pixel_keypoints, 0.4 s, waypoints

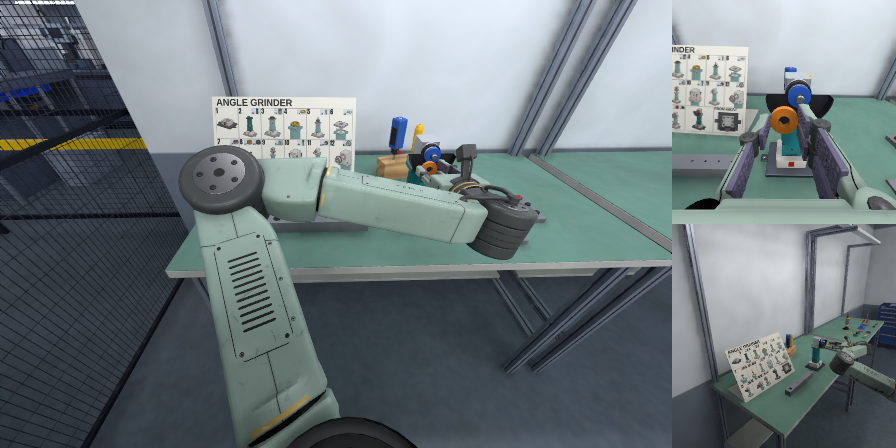R 214 -117 548, -3 -49 87, 100 -3 1, 34. Base. Head 9 39. Camera 481, 0 -78 -63

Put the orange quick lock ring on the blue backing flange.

R624447564597407533605406532 B500500500
